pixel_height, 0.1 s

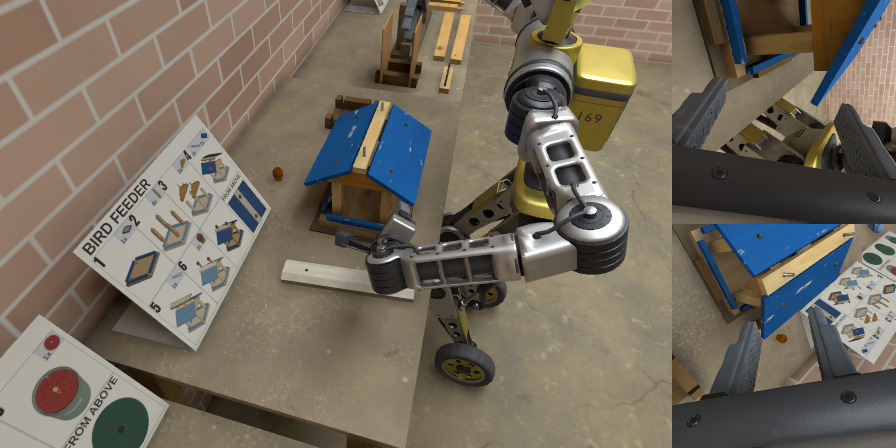R 173 430 1070, -26 71 -65, -26 -70 -66, 40. L 109 639 605, 14 44 89, 45 -82 34, 88. Base. Camera 794, 0 72 69, 100 0 0

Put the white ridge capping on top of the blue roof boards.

R406029364 L383233145482495500500 B500500500
